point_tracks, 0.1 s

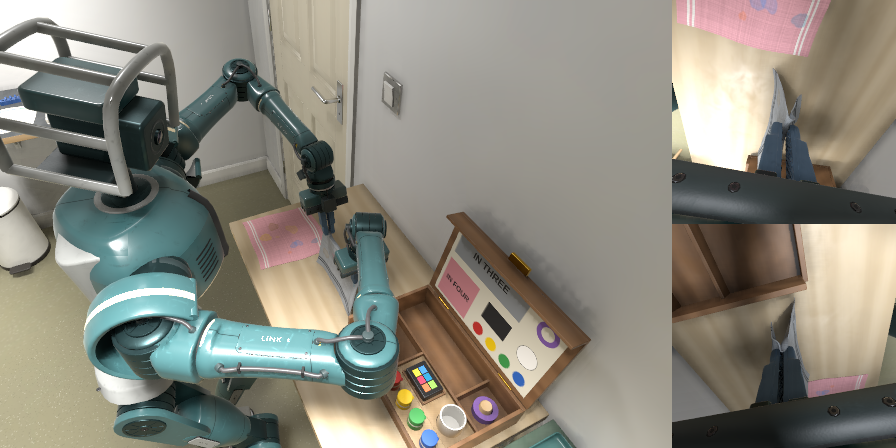R 50 124 1020, -6 56 83, -91 30 -27, 2. L -20 13 1134, 11 82 56, 91 -31 27, 7. Base. Camera 944, 0 -72 -70
0: (361.7, 250.2, 0.921)
1: (360.4, 274.5, 1.023)
2: (351.8, 277.7, 1.017)
10: (321.3, 188.0, 1.067)
11: (332.0, 226.3, 1.137)
12: (322.7, 229.5, 1.130)
base: (0.000, 0.000, 0.000)

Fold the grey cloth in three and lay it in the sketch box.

0: (373.1, 235.5, 0.886)
1: (372.3, 261.5, 0.990)
2: (363.3, 265.2, 0.984)
10: (328.7, 173.0, 1.032)
11: (340.3, 213.1, 1.103)
12: (331.2, 216.4, 1.097)
